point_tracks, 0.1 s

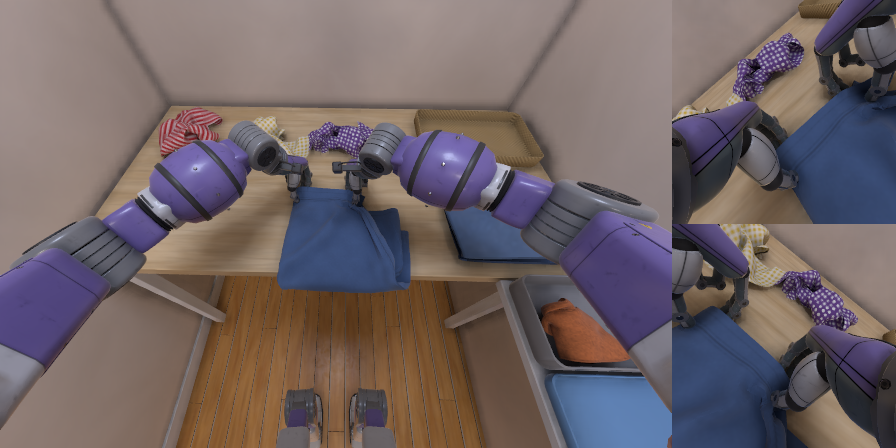R 46 -77 640, -5 68 73, -13 -73 67, 25, tips 15 26 124, 24 66 126, 6 67 125, -10 40 66. L -95 -86 646, 4 66 75, -32 72 -62, 36, tips 15 -21 124, 24 -72 126, 6 -72 125, -10 -40 66. Base. Head 0 57. Camera 1314, 0 -54 -84
0: (357.5, 154.5, 0.552)
1: (353.8, 200.0, 0.624)
2: (350.7, 189.0, 0.655)
3: (0.015, 0.026, 0.124)
4: (0.024, 0.066, 0.126)
5: (0.006, 0.067, 0.125)
6: (-0.010, 0.040, 0.066)
10: (292.2, 151.9, 0.556)
11: (295.5, 197.9, 0.629)
12: (304.1, 184.8, 0.663)
13: (0.015, -0.021, 0.124)
14: (0.024, -0.072, 0.126)
15: (0.006, -0.072, 0.125)
16: (-0.010, -0.040, 0.066)
base: (0.000, 0.000, 0.000)
head: (-0.001, 0.999)

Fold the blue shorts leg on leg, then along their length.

0: (357.2, 156.3, 0.552)
1: (353.4, 200.4, 0.627)
2: (351.3, 193.0, 0.648)
3: (0.015, 0.033, 0.124)
4: (0.024, 0.060, 0.126)
5: (0.006, 0.060, 0.125)
6: (-0.010, 0.041, 0.067)
10: (291.7, 153.5, 0.556)
11: (296.0, 197.7, 0.632)
12: (301.8, 189.2, 0.656)
13: (0.015, -0.031, 0.124)
14: (0.024, -0.060, 0.126)
15: (0.006, -0.061, 0.125)
16: (-0.010, -0.040, 0.065)
